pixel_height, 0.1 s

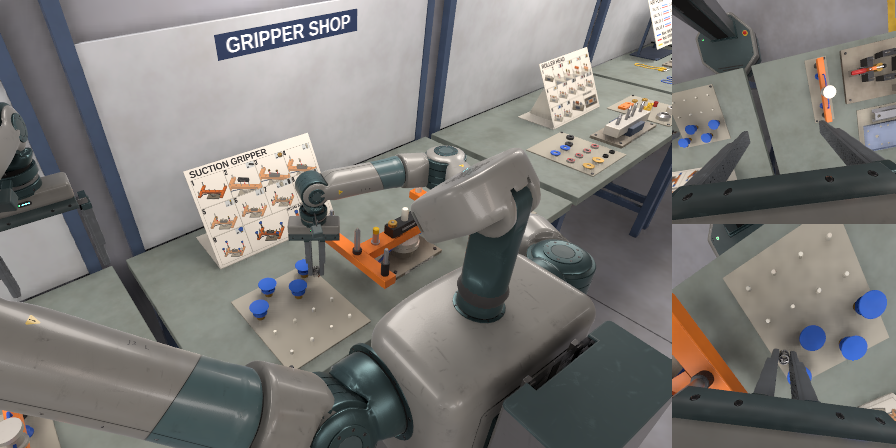R -66 824 911, 0 100 0, -100 0 1, 19. L -476 512 569, 0 100 0, -83 0 -56, 128. Base. Camera 887, -1 59 81, 100 2 0

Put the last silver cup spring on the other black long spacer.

R325257112500500500481 L060271375500500500500 B500500500
